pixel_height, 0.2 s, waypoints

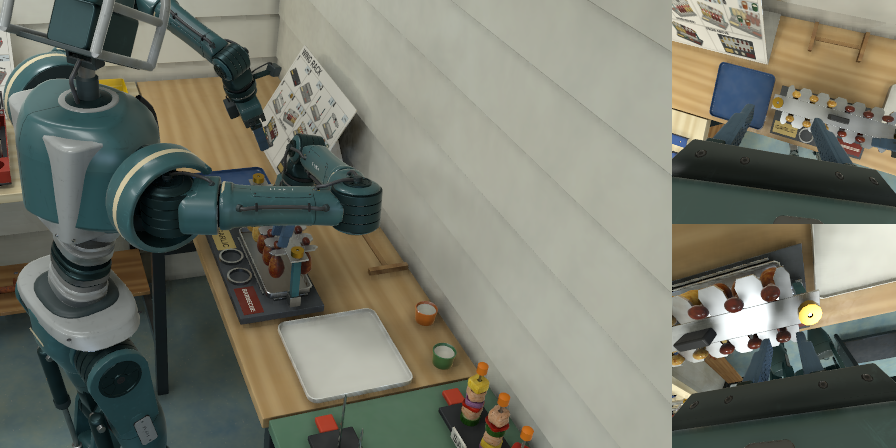R -25 1029 1462, -20 98 -7, 34 0 -94, 34. L -95 905 1681, 26 92 30, 38 18 -91, 80. Base. Camera 1209, 5 56 83, 100 -9 0

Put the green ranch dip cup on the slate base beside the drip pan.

R290226212500500500531 L256132303 B500500500
